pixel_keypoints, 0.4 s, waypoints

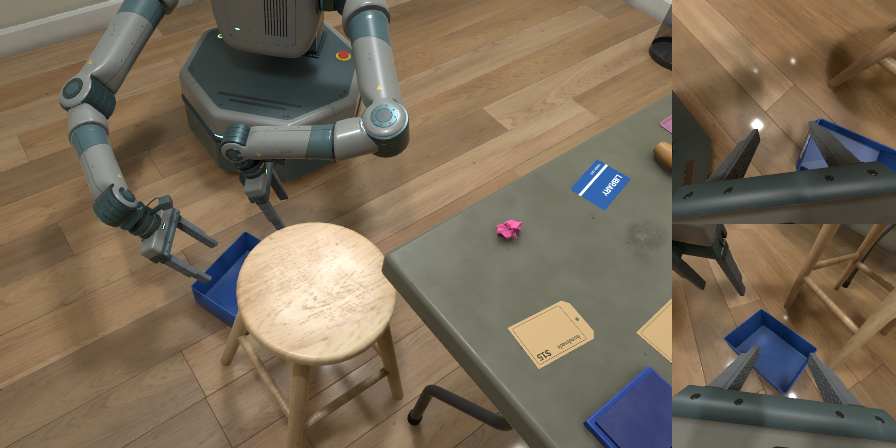R -311 88 1305, 61 49 62, -2 79 -61, 90. L -145 -36 1426, 31 58 75, -2 80 -60, 91. Camera 1295, 6 -61 -79

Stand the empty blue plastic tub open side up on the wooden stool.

R336540535388565497359616501 L414462517423535503445493499
